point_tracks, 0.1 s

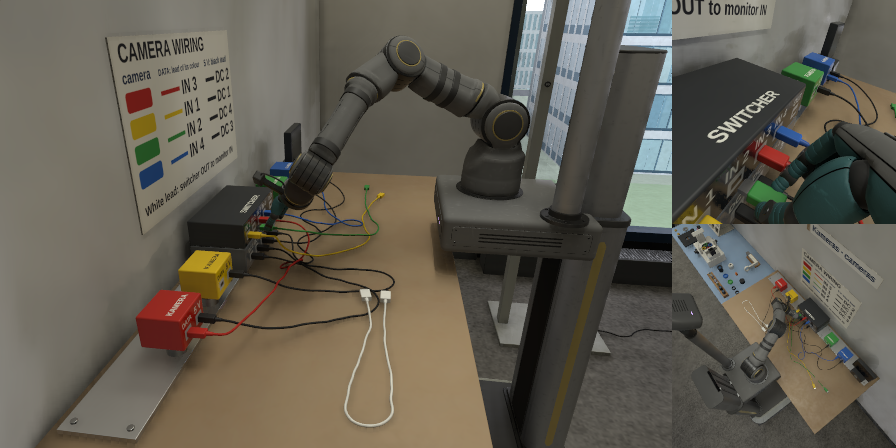R -143 3 985, -52 76 39, 9 -41 91, 4, tips 14 28 105, 13 52 105, 5 38 52. Base. Camera 495, 1 -91 -41
0: (295.5, 179.7, 0.938)
1: (267.3, 226.5, 0.974)
2: (269.8, 221.9, 0.996)
3: (0.014, 0.028, 0.105)
4: (0.013, 0.052, 0.105)
5: (0.005, 0.038, 0.052)
base: (0.000, 0.000, 0.000)

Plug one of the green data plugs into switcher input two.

0: (293.5, 179.4, 0.938)
1: (265.5, 225.9, 0.976)
2: (267.7, 222.1, 0.994)
3: (0.016, 0.039, 0.101)
4: (0.015, 0.041, 0.101)
